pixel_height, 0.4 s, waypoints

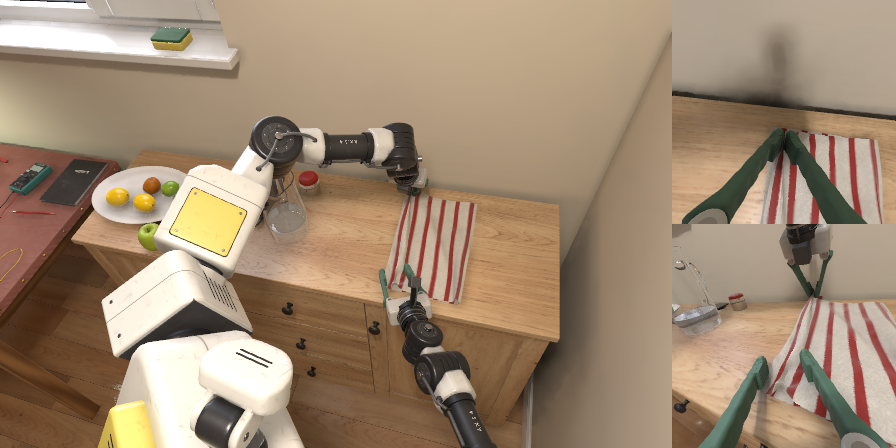R 44 1017 663, -16 33 93, 99 0 16, 49. L 114 988 930, 16 88 45, 94 0 -34, 2. Camera 1038, -8 77 64, 99 11 0

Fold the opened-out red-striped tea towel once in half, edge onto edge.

R394274019500500500500 L409194023500500500499
